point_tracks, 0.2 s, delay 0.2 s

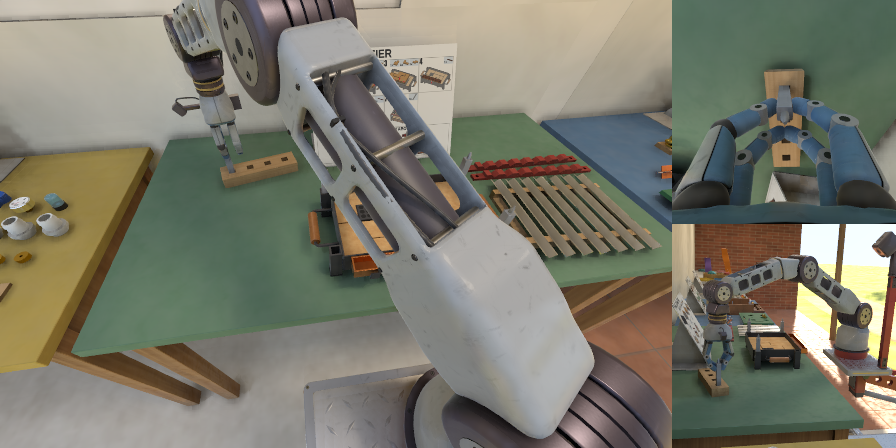R -273 -194 703, 0 65 76, -37 -70 61, 10, tips 18 -12 146, 18 14 146, -18 5 145, -18 -5 146. Base. Camera 503, 0 -65 -76
0: (215.2, 103.4, 0.613)
1: (231.4, 152.0, 0.694)
2: (229.9, 145.8, 0.713)
3: (0.018, -0.012, 0.146)
4: (0.018, 0.014, 0.146)
5: (-0.018, 0.005, 0.145)
6: (-0.018, -0.005, 0.146)
base: (0.000, 0.000, 0.000)

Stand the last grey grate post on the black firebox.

0: (214.5, 101.2, 0.609)
1: (230.6, 149.2, 0.694)
2: (229.6, 145.1, 0.706)
3: (0.018, 0.003, 0.140)
4: (0.018, -0.008, 0.136)
5: (-0.018, -0.014, 0.134)
6: (-0.018, 0.016, 0.134)
